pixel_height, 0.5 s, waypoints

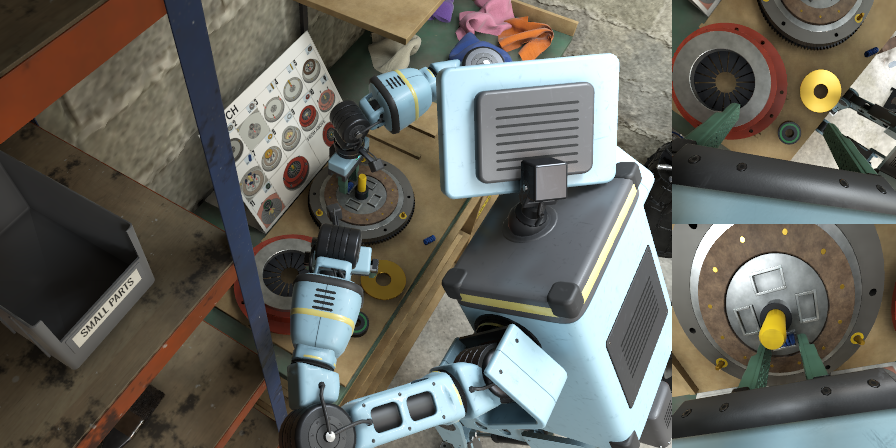R 30 1164 933, 0 100 0, -52 0 -85, 36. L 12 1065 629, 4 94 34, 99 0 -11, 110. Base. Camera 1237, 0 82 57, 100 0 0

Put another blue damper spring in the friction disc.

R357166096498480497502 L341268172
